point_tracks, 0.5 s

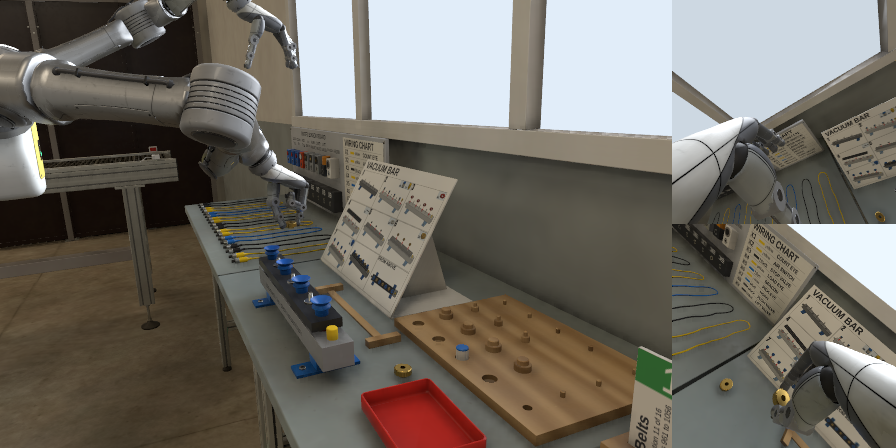R -109 -7 1192, 5 97 24, 82 -18 54, 11, tips 16 33 134, 16 71 136, 7 48 68, -12 47 61. L -163 -405 1278, 4 97 24, -84 17 -51, 104, tips 9 10 133, 25 -112 135, 6 -113 135, -11 -113 131. Camera 415, -5 -97 -24
0: (284.9, 169.4, 1.163)
1: (282.7, 221.3, 1.184)
2: (294.2, 219.1, 1.201)
3: (0.016, 0.033, 0.134)
4: (0.016, 0.071, 0.136)
5: (0.007, 0.048, 0.068)
6: (-0.012, 0.047, 0.061)
10: (266.6, 11.0, 1.249)
11: (247.5, 62.2, 1.246)
12: (292.0, 61.9, 1.310)
13: (0.009, 0.010, 0.133)
14: (0.025, -0.112, 0.135)
15: (0.006, -0.113, 0.135)
16: (-0.011, -0.113, 0.131)

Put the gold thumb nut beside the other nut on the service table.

0: (289.5, 185.8, 1.219)
1: (289.4, 234.7, 1.243)
2: (296.7, 233.2, 1.253)
3: (0.016, 0.043, 0.131)
4: (0.018, 0.060, 0.133)
5: (0.007, 0.048, 0.069)
6: (-0.012, 0.047, 0.060)
10: (266.5, 10.9, 1.249)
11: (247.4, 62.1, 1.246)
12: (292.0, 61.9, 1.310)
